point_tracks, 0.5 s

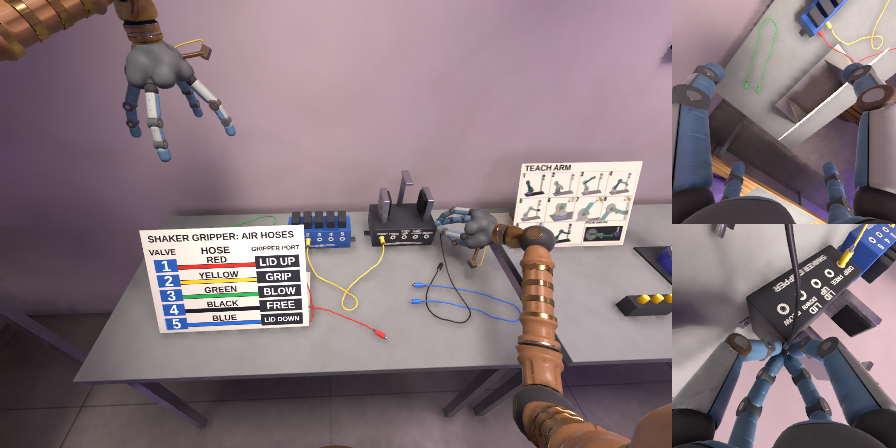R 368 -2 979, -61 -17 77, -22 -90 -37, 9, tips 0 -17 177, 17 6 177, 0 12 175, -12 -1 175. L -362 -222 666, 0 72 69, 100 -2 3, 195, tips 0 110 179, 110 0 179, 0 -110 179, -110 0 179. Base. Camera 781, 0 -72 -70
0: (475.5, 228.7, 0.886)
1: (441.3, 226.2, 0.984)
2: (440.6, 218.6, 0.973)
3: (0.000, -0.017, 0.177)
4: (0.017, 0.006, 0.177)
5: (0.000, 0.012, 0.175)
6: (-0.012, -0.001, 0.175)
10: (160.1, 73.8, 0.583)
11: (227.9, 128.3, 0.669)
12: (135.5, 129.8, 0.663)
13: (0.000, 0.110, 0.179)
14: (0.110, 0.000, 0.179)
15: (0.000, -0.110, 0.179)
16: (-0.110, 0.000, 0.179)
base: (0.000, 0.000, 0.000)

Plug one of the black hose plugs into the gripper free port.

0: (474.9, 228.8, 0.887)
1: (440.7, 225.2, 0.983)
2: (440.2, 220.0, 0.976)
3: (0.000, -0.009, 0.173)
4: (0.005, 0.000, 0.170)
5: (0.000, 0.005, 0.171)
6: (-0.006, 0.000, 0.171)
10: (160.0, 73.9, 0.583)
11: (227.9, 128.4, 0.669)
12: (135.5, 129.8, 0.663)
